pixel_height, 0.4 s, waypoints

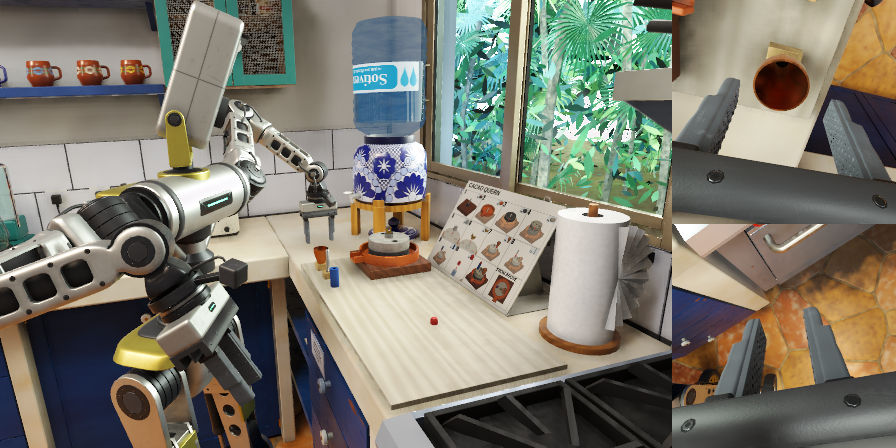R -123 335 483, 50 87 -3, -5 0 -100, 31. L -66 414 1348, 0 100 0, -95 0 -30, 66. Base. Camera 531, -1 27 96, 100 4 0

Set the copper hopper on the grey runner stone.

L320249077500500500500 B500500500
